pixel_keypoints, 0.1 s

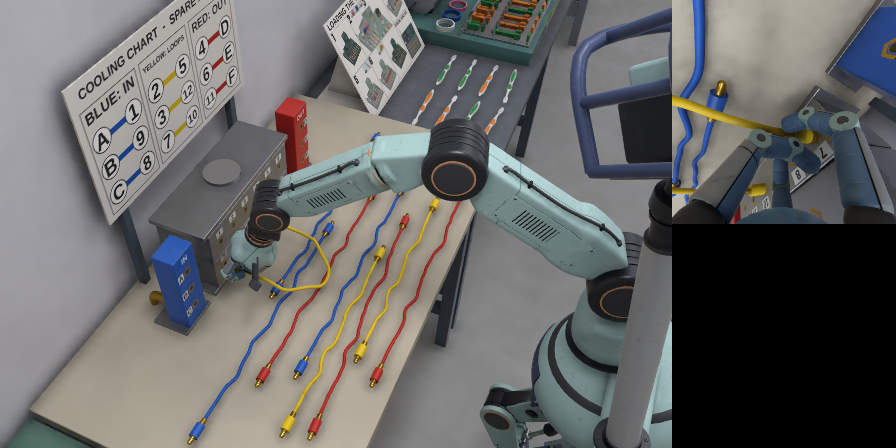R -194 103 1441, -31 54 78, -85 -52 2, 16, tips 0 28 102, 10 0 131, -10 0 131. Base. Camera 2014, -1 -69 -72

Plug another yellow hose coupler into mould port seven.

R418528501409576501401568501t500500499i486499492m514499492 B500500500
